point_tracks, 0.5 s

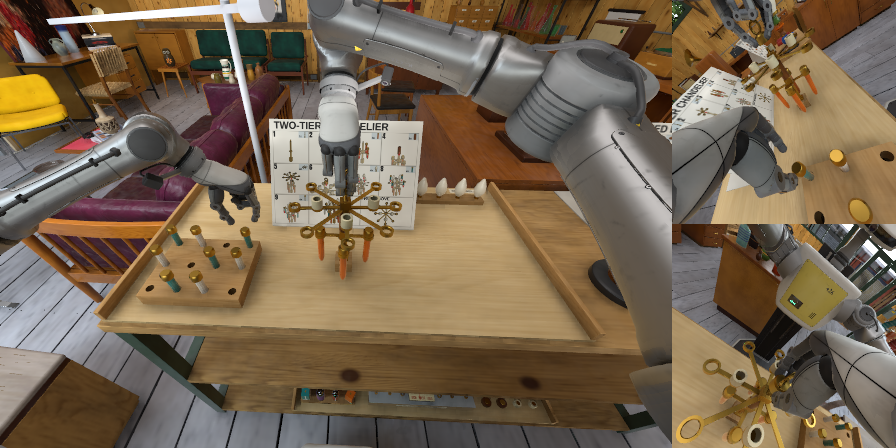R 18 -78 489, 0 74 68, -5 68 -74, 20, tips 16 32 134, 27 69 136, 7 68 135, -12 47 60. L -222 -13 602, 0 74 68, -98 14 -16, 21, tips 14 -25 135, 16 -78 136, 7 -47 80, -11 -44 71. Base. Camera 1335, 0 -74 -68
0: (346.2, 119.1, 0.408)
1: (344.4, 176.9, 0.504)
2: (344.1, 188.4, 0.475)
3: (0.016, 0.032, 0.134)
4: (0.027, 0.069, 0.136)
5: (0.007, 0.068, 0.135)
6: (-0.012, 0.047, 0.060)
10: (226.5, 173.3, 0.521)
11: (231.9, 218.8, 0.599)
12: (250.0, 216.3, 0.605)
13: (0.014, -0.025, 0.135)
14: (0.016, -0.078, 0.136)
15: (0.007, -0.047, 0.080)
16: (-0.011, -0.044, 0.071)
base: (0.000, 0.000, 0.000)

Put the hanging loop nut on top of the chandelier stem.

0: (345.7, 126.5, 0.418)
1: (344.0, 183.8, 0.509)
2: (343.7, 191.1, 0.490)
3: (0.018, 0.048, 0.129)
4: (0.025, 0.059, 0.133)
5: (0.007, 0.061, 0.132)
6: (-0.011, 0.046, 0.060)
10: (226.4, 173.2, 0.521)
11: (231.8, 218.7, 0.598)
12: (250.0, 216.2, 0.605)
14: (0.016, -0.077, 0.136)
15: (0.007, -0.047, 0.079)
